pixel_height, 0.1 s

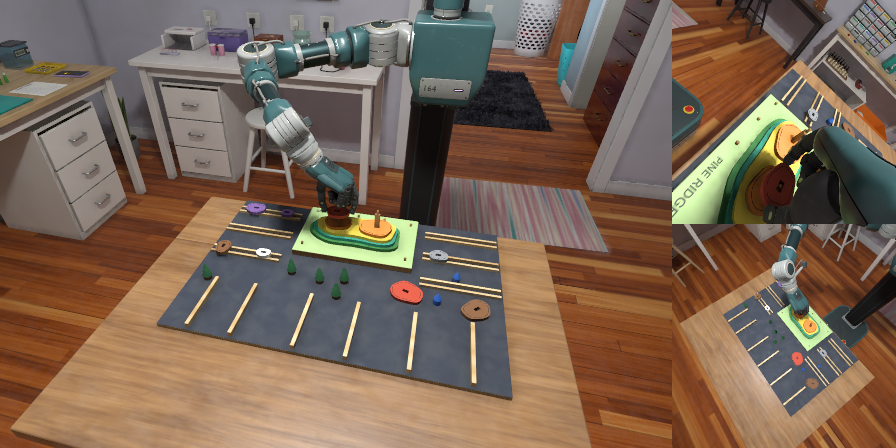R 0 571 824, -3 100 0, 99 3 -13, 29, tips 15 21 126, 15 86 125, 6 44 70, -10 40 63, -21 39 57. Camera 667, 0 60 80, 100 0 0

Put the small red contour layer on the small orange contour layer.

R335207093500501501485t500503499i500497500m500500500r500500500l500500500
